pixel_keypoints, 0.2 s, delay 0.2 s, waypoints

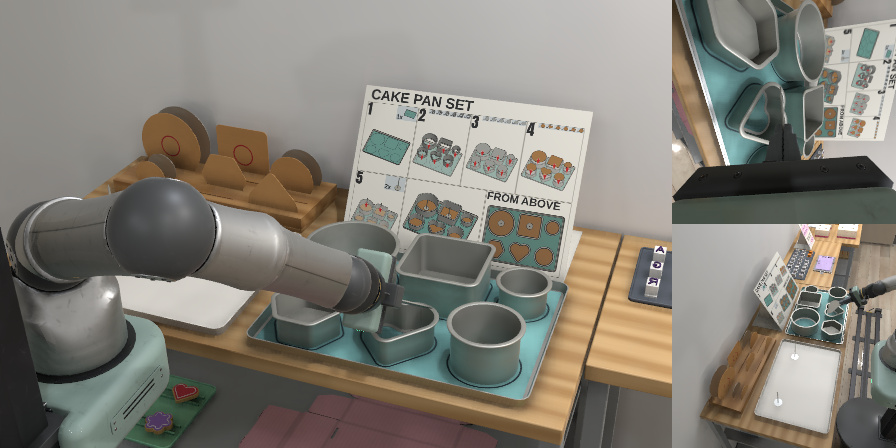R 78 110 1391, 32 16 93, 20 -97 10, 1. Base. Camera 1736, -3 -87 -49

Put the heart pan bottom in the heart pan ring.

R528609505550626505553610504 B500499500
